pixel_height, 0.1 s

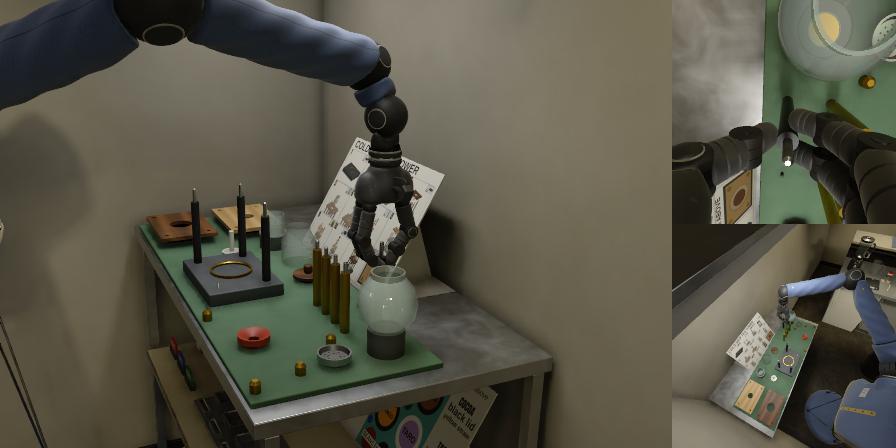R 90 492 1331, 0 100 0, -91 0 -41, 7, tips 0 -16 177, 15 13 179, -15 14 179. Base. Camera 643, 0 31 95, 100 -1 0

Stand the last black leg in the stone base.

R382256151500500500493t500505497i500496498m500496498
